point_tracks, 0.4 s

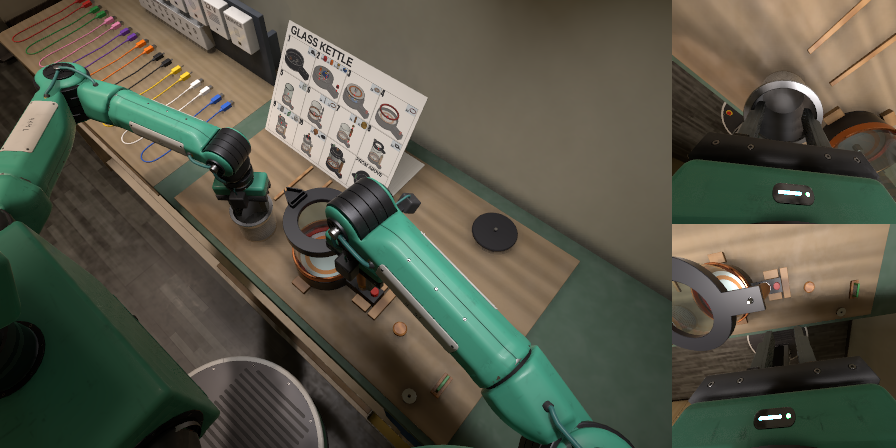R 45 89 735, 6 50 86, 73 56 -38, 30. L -195 -31 1000, 7 51 86, 99 4 -10, 55. Base. Camera 916, -6 -51 -86
0: (360.7, 242.8, 0.631)
1: (350.6, 266.3, 0.744)
2: (372.5, 284.0, 0.725)
10: (238.2, 178.7, 0.897)
11: (267.2, 210.2, 0.996)
12: (236.1, 209.1, 1.003)
base: (0.000, 0.000, 0.000)

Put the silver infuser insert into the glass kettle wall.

0: (396.1, 286.4, 0.636)
1: (381.7, 304.2, 0.748)
2: (402.2, 321.1, 0.731)
10: (238.3, 178.0, 0.897)
11: (266.9, 209.7, 0.996)
12: (236.1, 208.5, 1.003)
